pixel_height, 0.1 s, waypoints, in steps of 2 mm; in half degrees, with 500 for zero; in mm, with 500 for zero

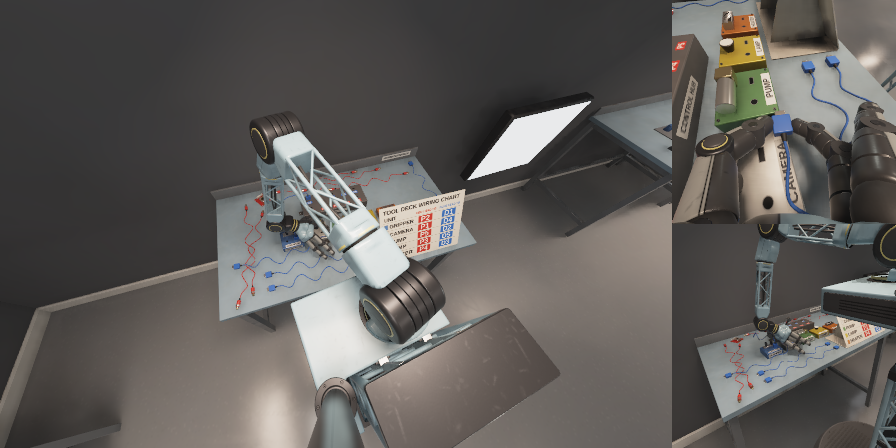R -39 994 554, 81 58 5, 3 5 -100, 20, tips 0 -25 176, 30 104 173, 0 18 176, -30 105 171. Camera 1894, 0 85 53, 100 0 0

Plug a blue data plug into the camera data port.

R327234452502502502485t500524490i500505496m500471486r500494504
